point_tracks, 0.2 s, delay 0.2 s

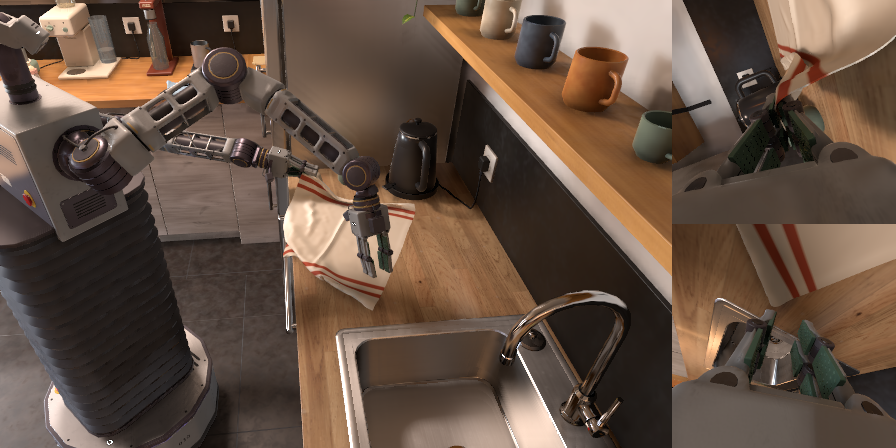R 100 102 1167, 18 96 23, 91 -25 34, 32. L -76 -169 1555, 96 26 3, -23 76 61, 2. Camera 898, 1 -79 -61
0: (368.2, 217.6, 1.139)
1: (366.7, 267.8, 1.158)
2: (385.4, 261.9, 1.176)
10: (275.7, 161.1, 1.551)
11: (310.8, 173.8, 1.561)
12: (312.1, 168.3, 1.548)

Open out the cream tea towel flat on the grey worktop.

0: (364.9, 229.3, 1.114)
1: (360.7, 280.2, 1.134)
2: (380.8, 275.4, 1.148)
10: (275.7, 161.1, 1.551)
11: (310.8, 173.6, 1.561)
12: (312.0, 168.5, 1.549)
